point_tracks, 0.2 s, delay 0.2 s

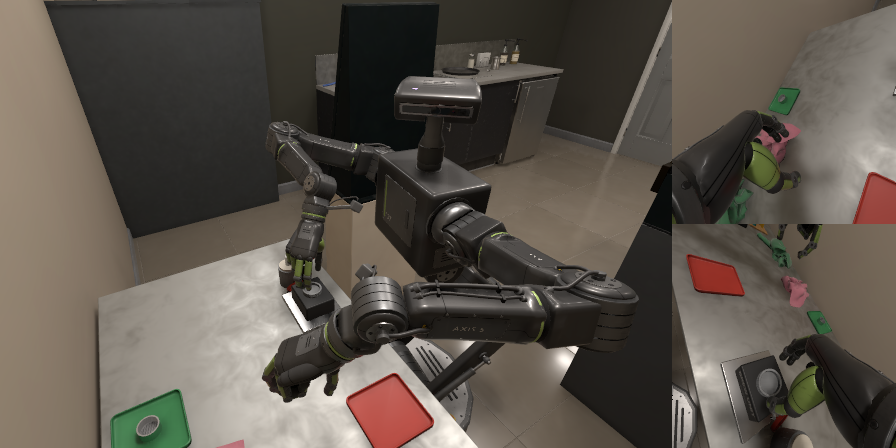R -60 129 912, 1 85 53, -36 50 -79, 60, tips 15 10 124, 24 84 125, 6 84 125, -10 40 66, -21 39 60. L -48 257 580, 1 85 53, 99 6 -10, 56, tips 15 -11 124, 24 -82 126, 6 -82 125, -10 -40 66, -21 -39 60. Base. Camera 1523, -1 -85 -53
0: (308.4, 234.7, 0.849)
1: (317.2, 265.1, 0.944)
2: (304.1, 284.6, 0.881)
3: (0.015, 0.010, 0.124)
4: (0.024, 0.084, 0.125)
5: (0.006, 0.084, 0.125)
6: (-0.010, 0.040, 0.066)
7: (-0.021, 0.039, 0.060)
10: (300.6, 333.0, 0.516)
11: (328.6, 387.4, 0.576)
12: (281.6, 382.4, 0.584)
13: (0.015, -0.011, 0.124)
14: (0.024, -0.082, 0.126)
15: (0.006, -0.082, 0.125)
16: (-0.010, -0.040, 0.066)
17: (-0.021, -0.039, 0.060)
base: (0.000, 0.000, 0.000)

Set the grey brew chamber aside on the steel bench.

0: (307.2, 242.9, 0.862)
1: (315.0, 273.6, 0.953)
2: (304.0, 290.2, 0.900)
3: (0.015, 0.016, 0.124)
4: (0.024, 0.076, 0.125)
5: (0.006, 0.079, 0.125)
6: (-0.010, 0.040, 0.065)
7: (-0.021, 0.038, 0.060)
10: (300.5, 332.8, 0.516)
11: (328.6, 387.2, 0.576)
12: (281.4, 382.3, 0.584)
16: (-0.010, -0.040, 0.067)
17: (-0.021, -0.039, 0.059)
